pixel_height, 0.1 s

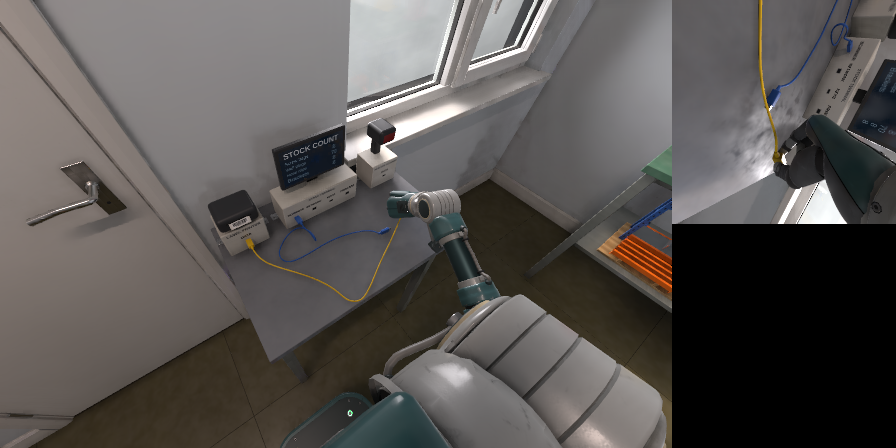R 214 604 542, 40 57 72, -90 40 18, 2, tips 14 34 124, 16 57 125, 7 45 63, -10 43 56, -22 41 51. Base. Head -33 52. Camera 673, 0 79 61, 100 0 0

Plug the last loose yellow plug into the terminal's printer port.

R398204072501490484498t502513496i502489496m500500500r500500500l501499500 B500500500
